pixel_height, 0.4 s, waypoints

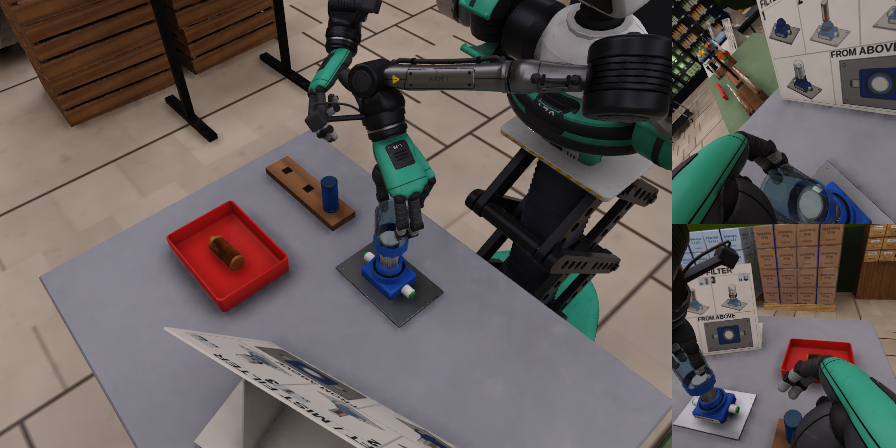R -6 616 796, 37 77 -53, -82 0 -57, 65, tips 15 7 124, 24 86 125, 6 87 125, -9 40 66, -21 39 60. L 64 643 587, 0 100 0, -43 0 90, 47, tips 15 -13 124, 24 -75 125, 7 -74 125, -10 -43 56, -22 -42 50. Base. Camera 809, -3 74 67, 100 5 0

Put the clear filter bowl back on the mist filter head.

R348125194500500500501t500499500i500500500m500500500r500500499l500500500 L392230136500500500485t505454484i497524494m499522492r500500500l500500500 B500500500
